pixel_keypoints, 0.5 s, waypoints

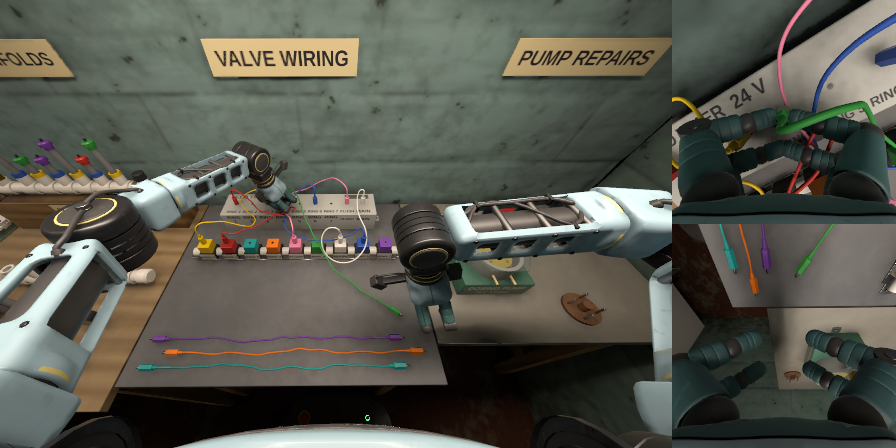R 184 153 445, 34 62 71, 0 -75 66, 37, tips 19 -27 111, 19 27 111, -19 27 111, -19 -27 111. L -179 -61 734, 11 44 89, 87 39 -30, 5, tips 19 10 105, 19 -12 107, -19 -4 106, -19 4 106. Base. Head 0 49. Camera 590, 0 -66 -75

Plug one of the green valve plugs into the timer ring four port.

R588571499t500500500i500500500m500501500r500500500 L431435493446470495443468491t500485488i500524475m500519477r500480477 B500500500
